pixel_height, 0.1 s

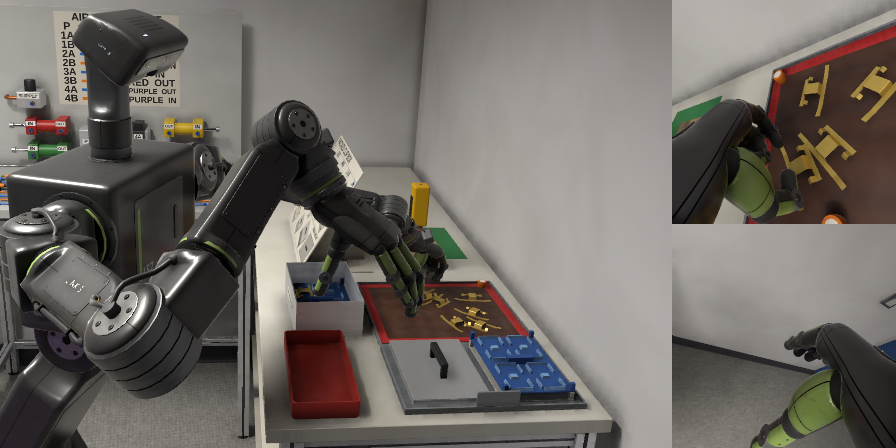R 56 391 867, 0 100 0, 97 0 -24, 96, tips 15 -12 123, 21 106 124, 4 106 125, -13 107 122, -28 104 102. L 249 717 1665, 3 100 2, -82 4 -58, 14, tips 18 -27 106, 17 -68 108, 6 -43 74, -10 -40 66, -22 -39 59. Base. Camera 754, 2 33 94, 100 -5 0

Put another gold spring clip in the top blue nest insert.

R365293363t500500500 L425289023500500500499t500500500m500500500r500500500l501500500 B500500500
